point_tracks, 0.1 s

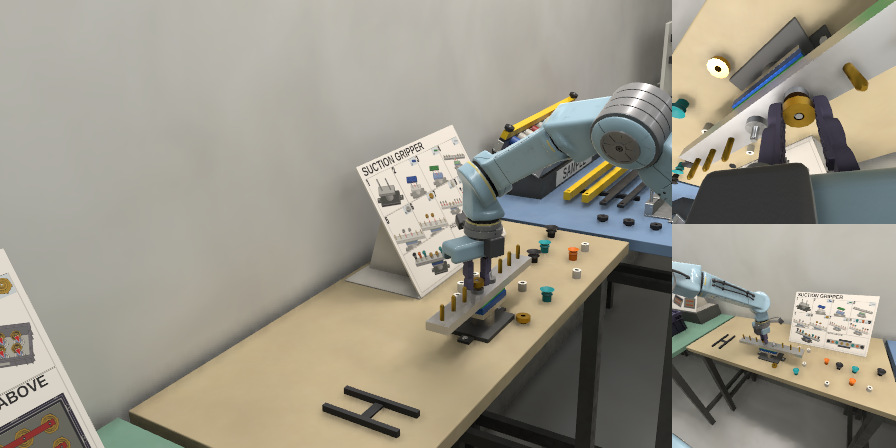R 271 102 1471, 5 94 34, -88 20 -42, 25. Base. Camera 715, -5 -94 -34
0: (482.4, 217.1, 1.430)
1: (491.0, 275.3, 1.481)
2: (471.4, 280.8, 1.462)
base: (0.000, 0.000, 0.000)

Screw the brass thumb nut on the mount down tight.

0: (482.6, 217.8, 1.429)
1: (494.1, 275.2, 1.483)
2: (468.6, 282.6, 1.458)
